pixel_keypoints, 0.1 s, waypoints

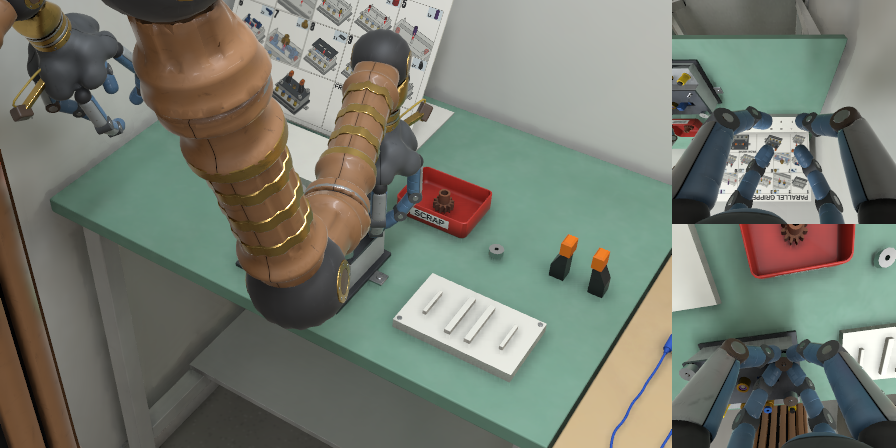R 57 -8 1563, -1 76 65, 5 65 -75, 18, tips 0 -19 177, 18 0 177, 0 19 178, -19 0 178. L -336 -181 1542, 26 41 87, -94 33 12, 50, tips 0 35 179, 35 0 179, 0 -35 179, -34 0 179. Base. Camera 1102, 0 -75 -66

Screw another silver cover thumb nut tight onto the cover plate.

R539396499536482496536497503t500509495i484501491m499483491r516500491 L239253500257330500297308500t500500499i500500500m500500500r500500500 B500500500
